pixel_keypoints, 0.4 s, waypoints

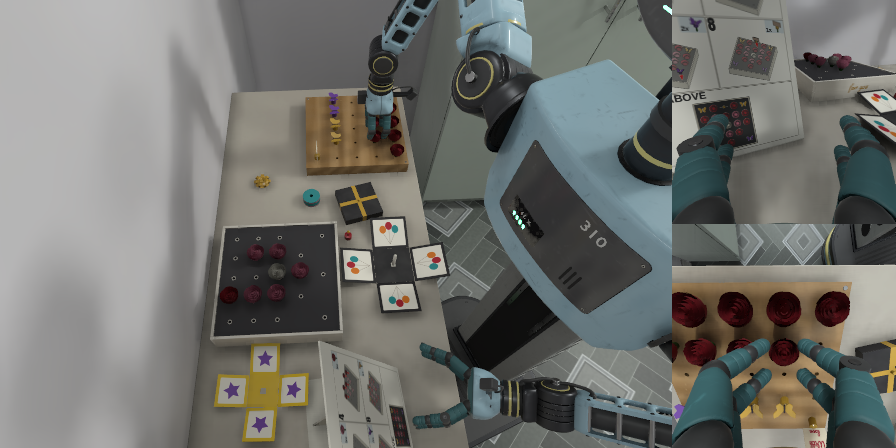R 106 -253 1097, 1 53 85, 5 85 -53, 28, tips 19 -22 131, 19 22 131, -19 22 131, -19 -22 131. L 167 305 782, -94 -2 33, 20 -83 52, 112, tips 19 66 131, 19 -66 131, -19 -66 131, -19 66 131. Base. Camera 1642, -1 -53 -85

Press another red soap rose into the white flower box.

R541315520537359516539374521t500500500i500500500r500500500 L654754500590688500583795500t500500500i500500500m500500500 B500500500
